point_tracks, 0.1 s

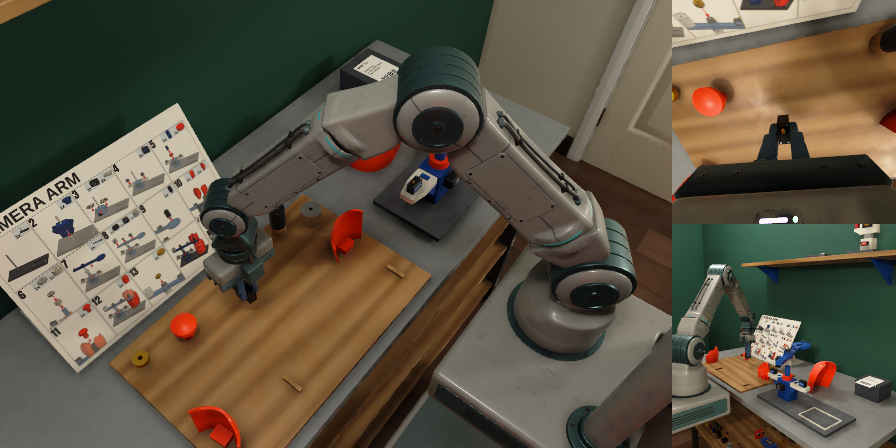R -159 116 1009, 0 63 78, 71 -55 44, 15. Base. Camera 946, 0 -63 -78
0: (236.6, 248.2, 0.915)
1: (238.0, 294.0, 1.001)
2: (253.2, 282.2, 1.017)
base: (0.000, 0.000, 0.000)

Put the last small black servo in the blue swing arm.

0: (245.4, 237.1, 0.918)
1: (249.5, 281.3, 1.007)
2: (257.8, 274.4, 1.017)
